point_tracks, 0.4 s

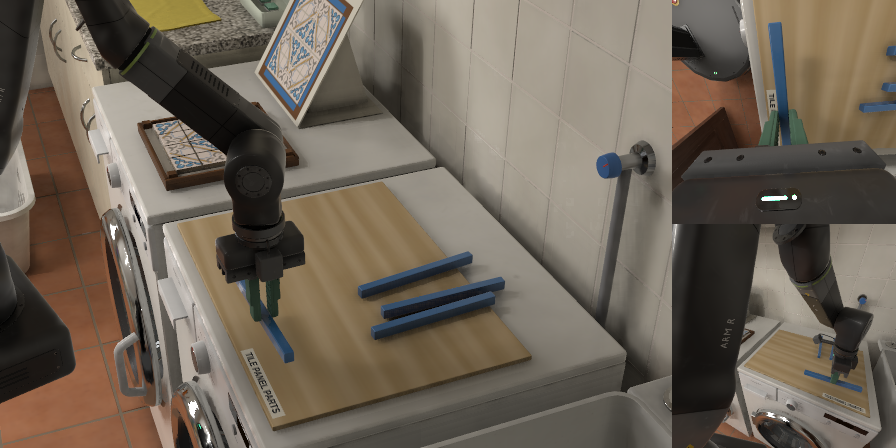R -100 118 1378, 1 85 53, 92 -22 33, 14. Base. Camera 928, -1 -84 -54
0: (258.5, 235.4, 1.314)
1: (251.6, 310.8, 1.372)
2: (274.5, 304.8, 1.384)
base: (0.000, 0.000, 0.000)

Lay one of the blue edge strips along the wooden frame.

0: (235.4, 198.3, 1.395)
1: (234.1, 269.5, 1.456)
2: (247.0, 266.3, 1.463)
